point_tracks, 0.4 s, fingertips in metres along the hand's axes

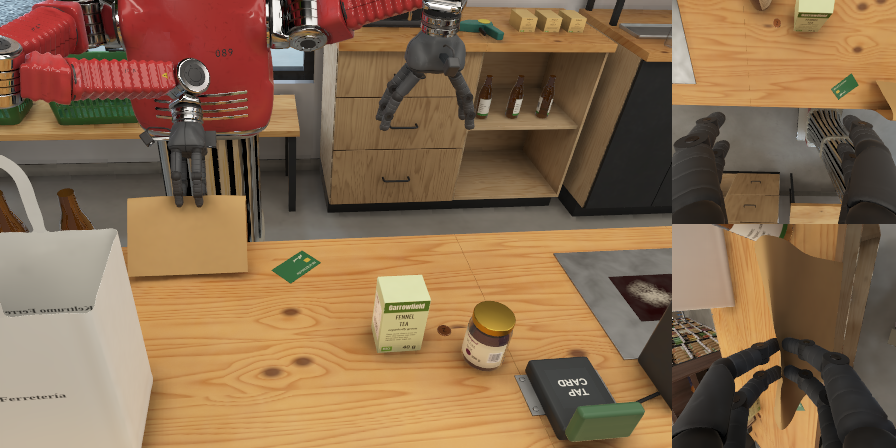R -280 -45 1063, 5 100 -7, -12 8 99, 0, tips 19 -10 145, 18 6 146, -18 6 147, -18 -9 146. L 154 -183 954, -5 79 60, -99 3 -13, 126, tips 18 74 147, 18 -74 147, -18 -74 147, -18 74 147. Camera 730, 5 -80 -60
0: (187.3, 138.0, 1.072)
1: (188.2, 199.0, 1.053)
2: (189.7, 200.2, 1.073)
3 thumb: (0.019, -0.010, 0.145)
4 index: (0.018, 0.006, 0.146)
5 middle: (-0.018, 0.006, 0.147)
6 ring: (-0.018, -0.009, 0.146)
10: (435.4, 48.3, 0.881)
11: (382.7, 117.3, 0.945)
12: (465.0, 116.5, 0.963)
13 thumb: (0.018, 0.074, 0.147)
14 index: (0.018, -0.074, 0.147)
15 middle: (-0.018, -0.074, 0.147)
16 ring: (-0.018, 0.074, 0.147)

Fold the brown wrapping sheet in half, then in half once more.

0: (181.8, 117.9, 1.001)
1: (182.3, 182.6, 0.980)
2: (183.9, 184.5, 1.000)
3 thumb: (0.019, -0.003, 0.142)
4 index: (0.018, -0.007, 0.141)
5 middle: (-0.018, -0.009, 0.140)
6 ring: (-0.018, 0.004, 0.141)
10: (435.5, 48.2, 0.882)
11: (382.8, 117.3, 0.945)
12: (465.1, 116.5, 0.963)
